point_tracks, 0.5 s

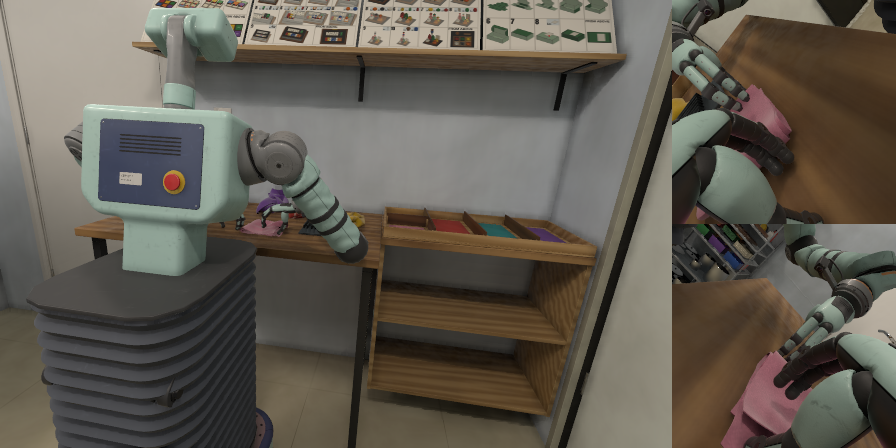R -223 15 1149, -42 86 29, -90 -44 3, 44, tips 13 11 104, 18 67 105, 3 68 105. L -377 6 1179, -5 96 27, -97 -12 21, 44, tips 12 -11 105, 18 -68 105, 3 -67 105. Base. Camera 1158, 6 -96 -27
0: (283.7, 196.8, 1.114)
1: (279.0, 231.3, 1.148)
2: (262.7, 223.2, 1.150)
3: (0.013, 0.011, 0.104)
4: (0.018, 0.067, 0.105)
5: (0.003, 0.068, 0.105)
10: (228.3, 191.6, 1.146)
11: (221.4, 223.7, 1.186)
12: (237.5, 225.8, 1.172)
13: (0.012, -0.011, 0.105)
14: (0.018, -0.068, 0.105)
15: (0.003, -0.067, 0.105)
base: (0.000, 0.000, 0.000)

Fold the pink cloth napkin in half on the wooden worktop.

0: (282.0, 196.8, 1.115)
1: (277.5, 231.3, 1.149)
2: (261.0, 223.1, 1.151)
3: (0.013, 0.011, 0.105)
4: (0.018, 0.068, 0.105)
10: (228.9, 191.9, 1.146)
11: (222.0, 224.0, 1.186)
12: (238.1, 226.1, 1.172)
13: (0.013, -0.012, 0.105)
